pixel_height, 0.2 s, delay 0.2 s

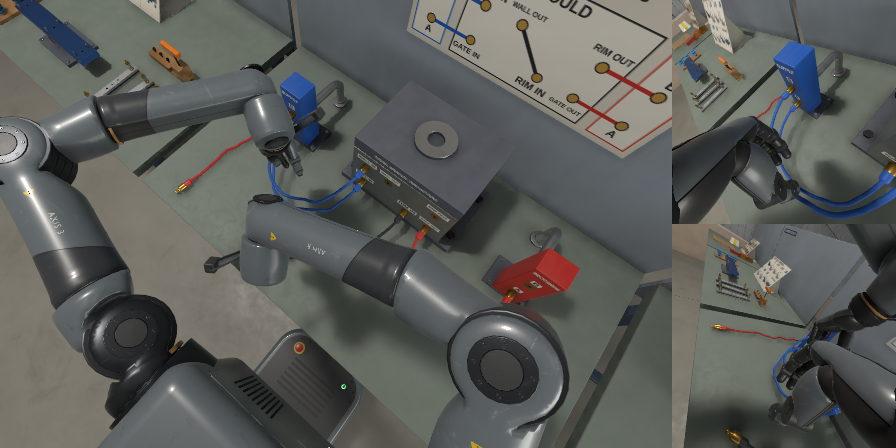R -159 677 239, -12 99 6, -10 -7 99, 30, tips 17 23 124, 26 70 125, 6 70 124, -13 40 66. L -100 682 398, 28 93 -23, 53 -35 -77, 31, tips 17 -23 124, 26 -70 125, 6 -71 125, -13 -41 67. Base. Camera 871, 0 94 34, 100 0 0

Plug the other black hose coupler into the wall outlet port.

R267235139500500500499t500500500i500501500m500500500r500500499 L281155189500500500499t500501500i500499500m500500500r500500500 B500500500
